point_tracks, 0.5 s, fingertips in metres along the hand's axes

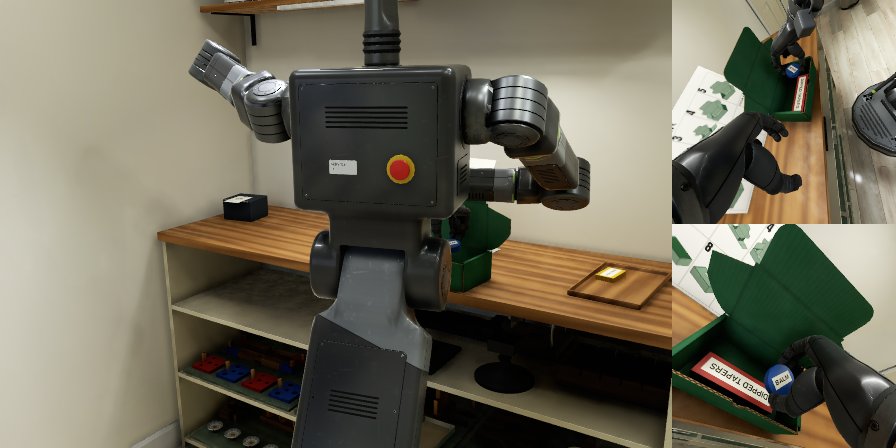R 276 44 1577, 16 91 38, 67 -38 64, 44, tips 16 16 124, 24 75 126, 6 77 125, -10 42 56, -22 42 51. L 32 -50 1681, -7 96 26, -99 -10 9, 62, tips 15 -8 125, 24 -86 126, 6 -86 125, -10 -41 66, -21 -39 60. Base. Camera 1367, -3 -97 -25
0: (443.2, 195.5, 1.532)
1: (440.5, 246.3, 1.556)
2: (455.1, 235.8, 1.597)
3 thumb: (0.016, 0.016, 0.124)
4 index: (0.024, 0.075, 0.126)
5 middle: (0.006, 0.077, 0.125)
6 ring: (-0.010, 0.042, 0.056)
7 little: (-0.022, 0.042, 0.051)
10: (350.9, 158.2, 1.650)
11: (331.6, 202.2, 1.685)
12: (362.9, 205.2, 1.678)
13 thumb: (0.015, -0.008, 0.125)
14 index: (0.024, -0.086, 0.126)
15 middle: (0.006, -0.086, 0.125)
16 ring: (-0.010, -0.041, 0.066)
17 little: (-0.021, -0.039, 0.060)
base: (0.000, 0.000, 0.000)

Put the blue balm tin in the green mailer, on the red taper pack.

0: (447.6, 205.4, 1.551)
1: (443.3, 255.2, 1.570)
2: (454.5, 249.2, 1.604)
3 thumb: (0.016, 0.034, 0.121)
4 index: (0.023, 0.066, 0.124)
5 middle: (0.006, 0.067, 0.123)
6 ring: (-0.010, 0.042, 0.057)
7 little: (-0.021, 0.042, 0.051)
10: (350.9, 158.2, 1.650)
11: (331.6, 202.1, 1.685)
12: (363.1, 205.2, 1.677)
14 index: (0.024, -0.085, 0.126)
17 little: (-0.021, -0.039, 0.059)
